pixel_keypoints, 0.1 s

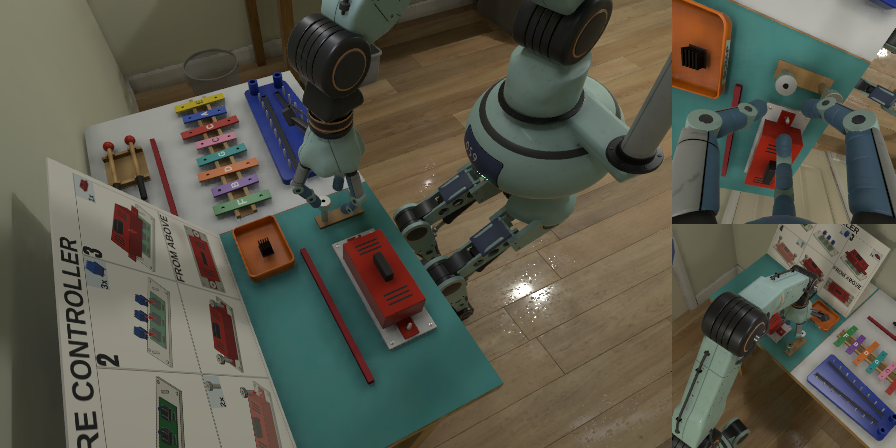R -5 -45 683, 1 59 81, 97 -22 14, 40, tips 0 -28 146, 24 14 147, -24 14 146. Camera 1420, -1 -59 -81

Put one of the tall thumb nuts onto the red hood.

R487372523470459520509447519t500500500i501500500m500500500
